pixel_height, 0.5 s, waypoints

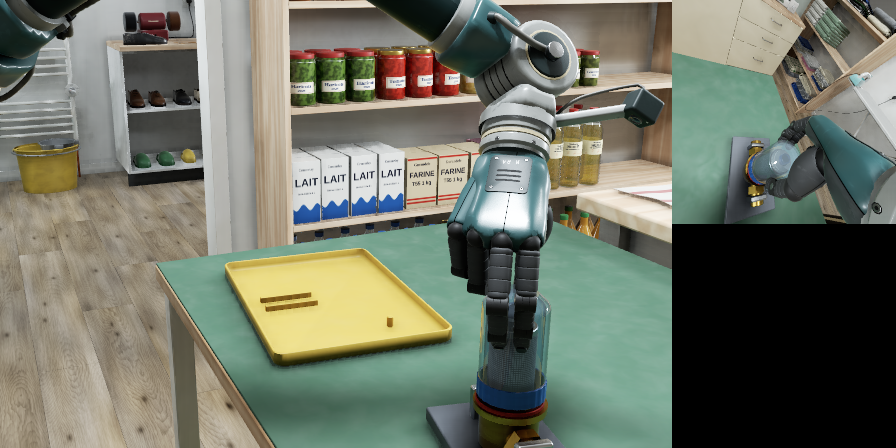R 149 271 617, 1 100 0, -33 0 -94, 52, tips 16 10 124, 24 77 125, 7 77 125, -10 43 56, -22 42 51. Base. Camera 411, 0 29 96, 100 0 0

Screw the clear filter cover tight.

R515318140500389501514t499495500i500508500m500508500r500499504l500499502
